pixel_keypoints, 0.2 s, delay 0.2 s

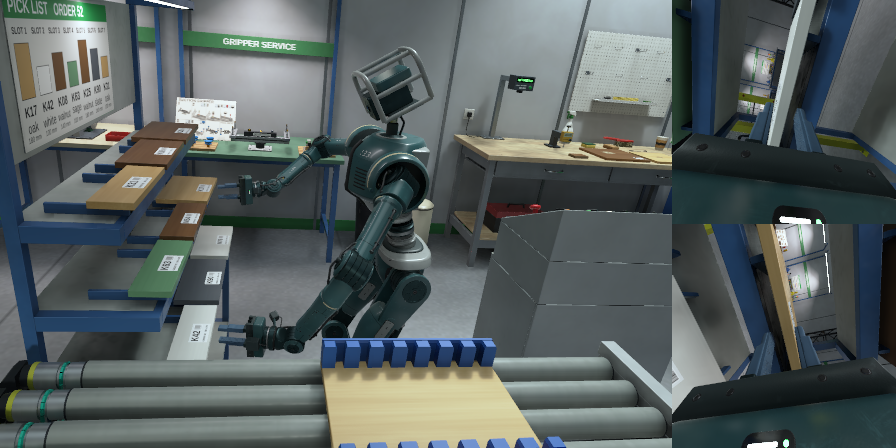R -452 -126 1870, -95 9 -28, 2 -93 -37, 30. L -325 317 1370, -100 -7 6, -4 92 38, 30. Base. Camera 1580, 8 -93 -37

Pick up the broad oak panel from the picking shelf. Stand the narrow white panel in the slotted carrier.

R405449499374460498374442498 L414670498373674496373652496 B500500500
